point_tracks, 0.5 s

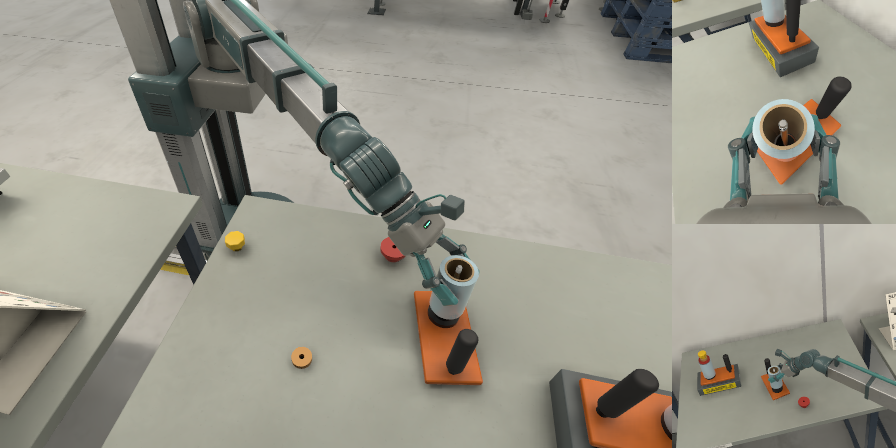R 192 93 638, 62 78 8, -64 56 -52, 56. Camera 644, 0 -68 -73
0: (411.4, 222.6, 0.628)
1: (468.9, 267.6, 0.657)
2: (445.2, 298.5, 0.618)

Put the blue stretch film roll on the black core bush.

0: (409.6, 232.0, 0.644)
1: (464.5, 277.0, 0.672)
2: (443.6, 304.5, 0.636)
